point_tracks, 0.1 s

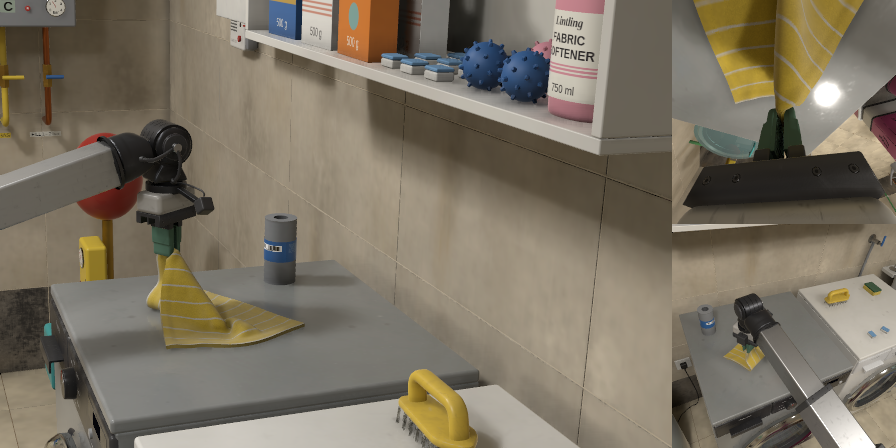R -292 40 1802, -3 96 27, -53 21 -82, 5. Camera 1490, 4 -96 -27
0: (165.1, 178.6, 1.770)
1: (170.8, 244.6, 1.812)
2: (161.0, 248.0, 1.791)

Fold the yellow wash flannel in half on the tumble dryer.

0: (180.0, 189.0, 1.809)
1: (185.2, 253.4, 1.852)
2: (176.2, 256.7, 1.832)
